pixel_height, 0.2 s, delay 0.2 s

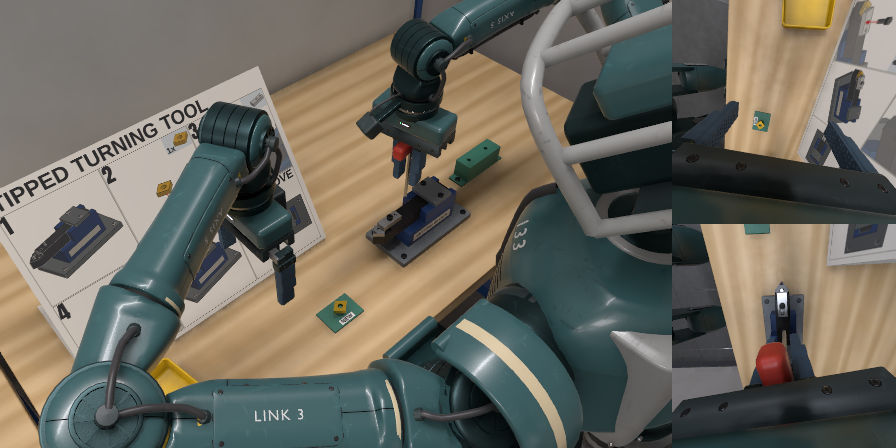R 111 628 678, 1 100 0, -80 0 60, 17. L -98 609 484, 0 100 0, -67 0 74, 110. Base. Camera 785, 0 74 67, 100 -1 0

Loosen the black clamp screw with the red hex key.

R390191141499518500483 L255264176500500500500
